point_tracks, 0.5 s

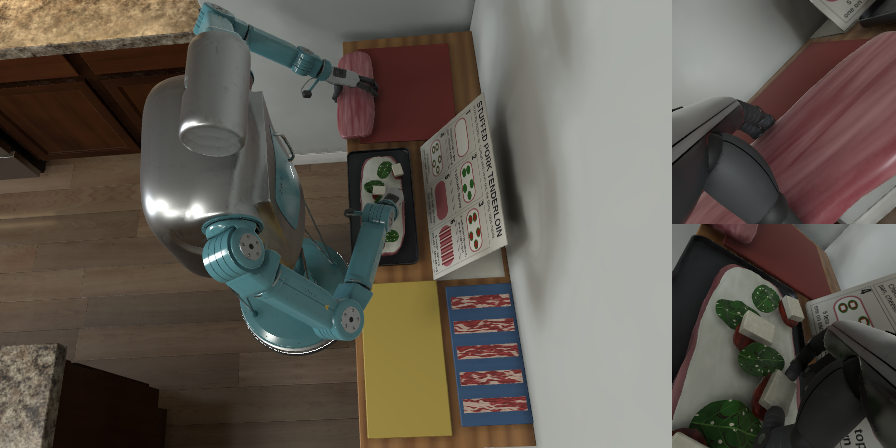R 156 -35 1600, 9 38 92, 45 -84 30, 19, tips 17 23 107, 17 69 108, 6 45 63. L 67 -407 1798, 36 38 85, -93 9 36, 96, tips 16 21 118, 22 -111 121, 2 -107 122. Base. Camera 2367, -9 -38 -92
0: (389.5, 192.5, 1.490)
1: (386.8, 216.4, 1.594)
2: (392.6, 205.0, 1.606)
3: (0.017, 0.023, 0.107)
4: (0.017, 0.069, 0.108)
5: (0.006, 0.045, 0.063)
10: (342.6, 73.1, 1.696)
11: (338.9, 98.9, 1.818)
12: (373.1, 92.7, 1.777)
13: (0.016, 0.021, 0.118)
14: (0.022, -0.111, 0.121)
15: (0.002, -0.107, 0.122)
base: (0.000, 0.000, 0.000)

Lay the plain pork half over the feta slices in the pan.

0: (389.5, 193.0, 1.491)
1: (388.0, 214.6, 1.597)
2: (391.5, 207.7, 1.604)
3: (0.017, 0.028, 0.105)
4: (0.018, 0.063, 0.106)
10: (342.5, 72.8, 1.694)
11: (338.8, 98.6, 1.817)
12: (373.0, 92.4, 1.775)
13: (0.014, 0.016, 0.119)
14: (0.022, -0.108, 0.122)
15: (0.003, -0.094, 0.122)
